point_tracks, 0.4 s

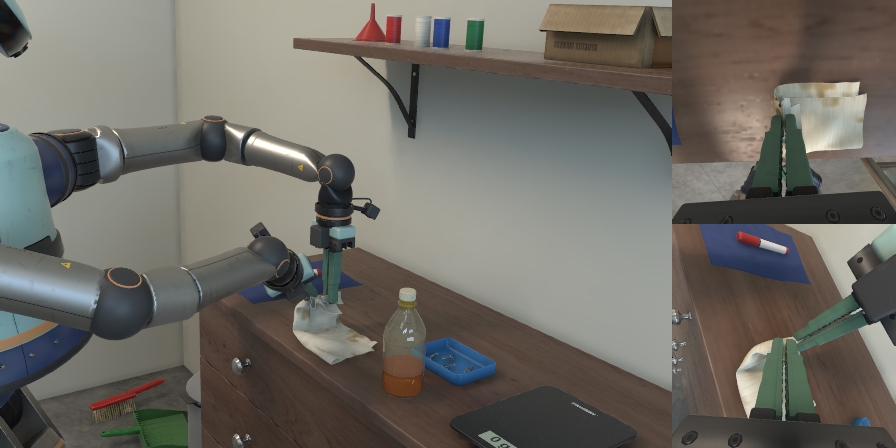R -49 124 1373, 24 32 92, 88 -48 -7, 3. L -10 130 1412, -4 96 26, 61 23 -76, 3. Camera 581, 3 -96 -28
0: (287.6, 275.3, 1.263)
1: (302.3, 295.2, 1.374)
2: (313.3, 289.3, 1.372)
10: (332.3, 231.0, 1.380)
11: (333.4, 295.7, 1.403)
12: (325.8, 291.9, 1.420)

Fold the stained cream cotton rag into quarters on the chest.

0: (285.4, 280.0, 1.270)
1: (299.7, 299.9, 1.380)
2: (312.1, 293.3, 1.379)
10: (330.5, 235.8, 1.387)
11: (331.0, 299.9, 1.410)
12: (324.5, 296.6, 1.426)
